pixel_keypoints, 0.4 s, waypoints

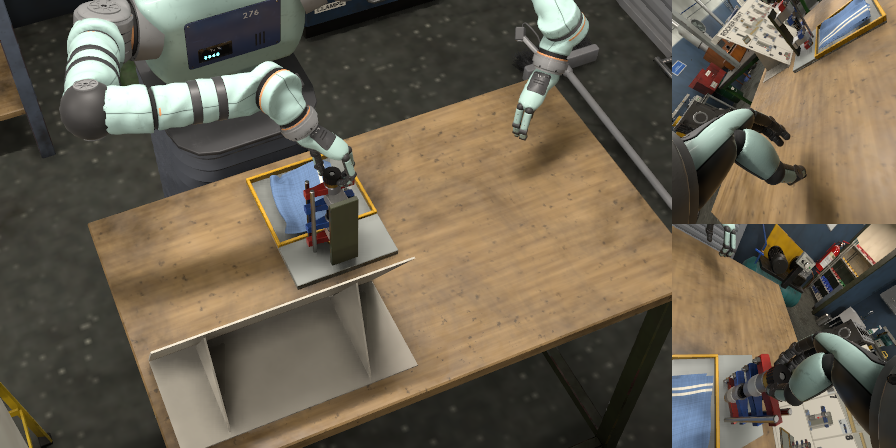R -6 -86 1769, 0 60 80, 91 33 -25, 22, tips 12 21 104, 20 55 105, 3 58 105. L 360 -191 1966, 1 61 79, 45 -71 54, 40, tips 13 -13 104, 18 -65 105, 3 -66 105. Base. Camera 1549, -1 -61 -79

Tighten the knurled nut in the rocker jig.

R495355500495416501498435498t505520494i498488496m501491497 L695281500692336499682364501t500501500i500500500m500500500 B500500500
